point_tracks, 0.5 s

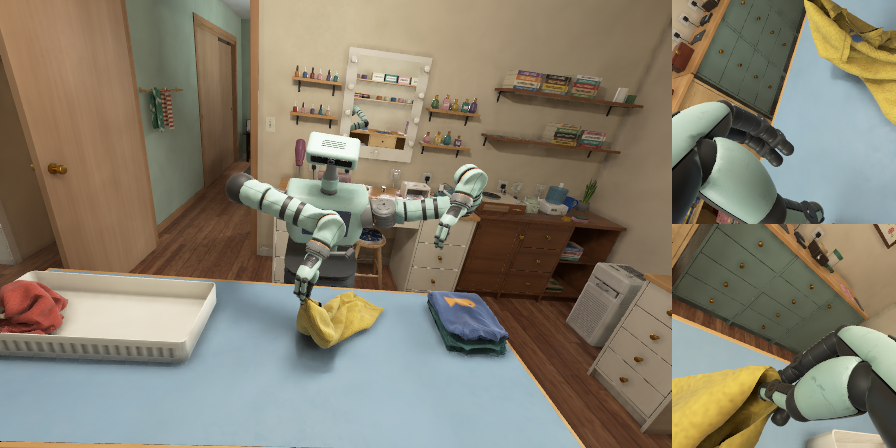R -85 193 781, -19 94 28, -47 17 -87, 0, tips 21 42 102, 18 48 107, 4 31 99. L 321 52 915, -6 88 47, 59 -35 73, 43, tips 13 -11 104, 18 -67 105, 3 -68 105. Base. Camera 1514, 11 -91 -41
0: (309.9, 255.2, 0.747)
1: (304.5, 296.0, 0.789)
2: (300.1, 298.9, 0.772)
3: (0.021, 0.042, 0.102)
4: (0.018, 0.048, 0.107)
5: (0.004, 0.031, 0.099)
10: (450.4, 204.1, 0.859)
11: (444.2, 236.1, 0.938)
12: (437.2, 244.3, 0.892)
13: (0.013, -0.011, 0.104)
14: (0.018, -0.067, 0.105)
15: (0.003, -0.068, 0.105)
base: (0.000, 0.000, 0.000)

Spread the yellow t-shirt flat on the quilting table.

0: (294.7, 281.4, 0.729)
1: (289.7, 322.0, 0.770)
2: (284.6, 325.4, 0.753)
3: (0.020, 0.074, 0.079)
4: (0.015, 0.016, 0.089)
5: (0.004, 0.031, 0.098)
10: (450.5, 204.2, 0.859)
11: (444.2, 236.2, 0.938)
12: (437.3, 244.3, 0.892)
